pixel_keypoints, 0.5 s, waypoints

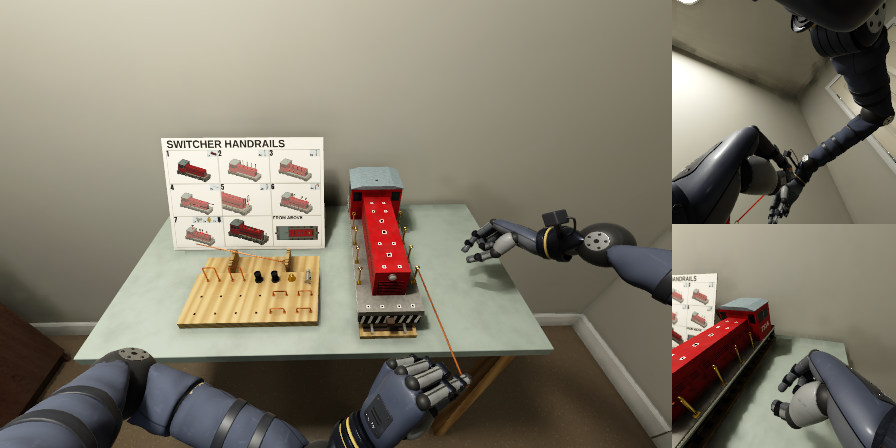R 300 64 632, -64 56 52, -2 -70 72, 4, tips 15 32 125, 16 60 125, 6 43 74, -10 40 66, -21 39 59. L 167 215 382, 92 -18 36, -3 86 50, 0, tips 15 -43 124, 17 -53 126, 7 -45 67, -10 -41 59, -21 -40 54. Base. Camera 1375, 0 -76 -65

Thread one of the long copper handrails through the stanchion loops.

Rt500500499i500500500m500500499r500500500l500500500 L545789508619741506623728506t500494498i501505498m500500499r500500500l500500500 B500500500
